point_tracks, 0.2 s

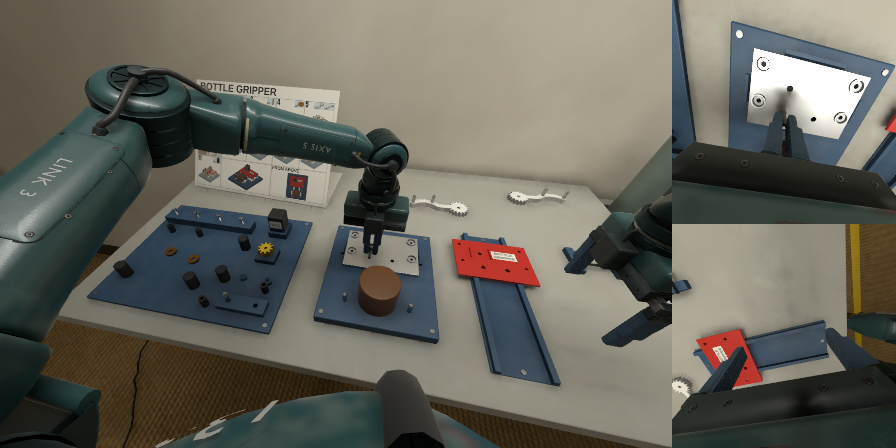R 380 110 388, 0 74 67, -21 65 -73, 110. L 72 48 543, 0 74 67, 98 13 -15, 6. Base. Head 12 42. Camera 1279, 0 -74 -67
0: (659.9, 241.0, 0.308)
1: (573.1, 264.0, 0.435)
2: (618.1, 341.1, 0.341)
10: (376.2, 199.2, 0.462)
11: (376.6, 247.0, 0.541)
12: (363.7, 245.1, 0.544)
base: (0.000, 0.000, 0.000)
head: (0.209, 0.733)

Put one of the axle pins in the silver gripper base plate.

0: (659.2, 241.0, 0.308)
1: (572.8, 264.0, 0.436)
2: (617.6, 340.9, 0.341)
10: (375.9, 201.7, 0.466)
11: (374.7, 248.6, 0.545)
12: (365.1, 247.2, 0.548)
